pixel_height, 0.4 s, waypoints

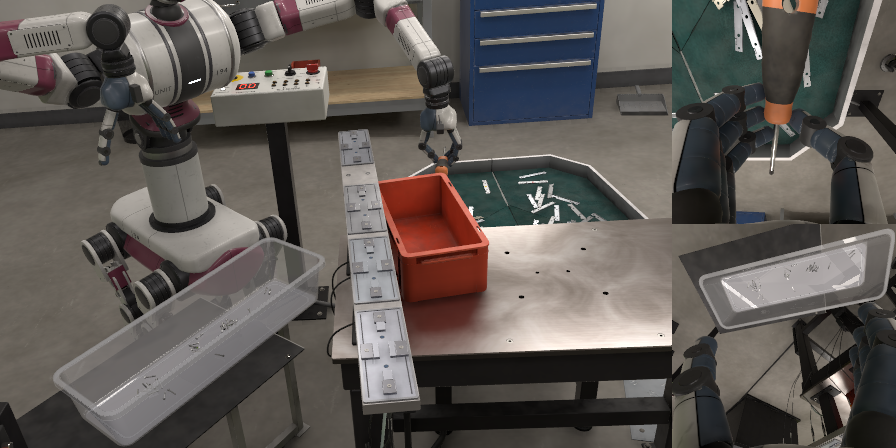R -440 512 1269, 0 100 0, 73 0 68, 126, tips 0 -75 145, 23 74 147, 0 74 147, -23 74 147. L 212 779 1671, 5 100 0, -99 5 14, 20, tips 0 13 143, 23 -24 146, 0 -24 146, -23 -16 145. Camera 1045, -4 50 87, 100 8 0

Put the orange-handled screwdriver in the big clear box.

R137143533500500500500t500500500i500500500m500500500r500500500 L384168241501520501486t500489495i500507498m500509498r500504499
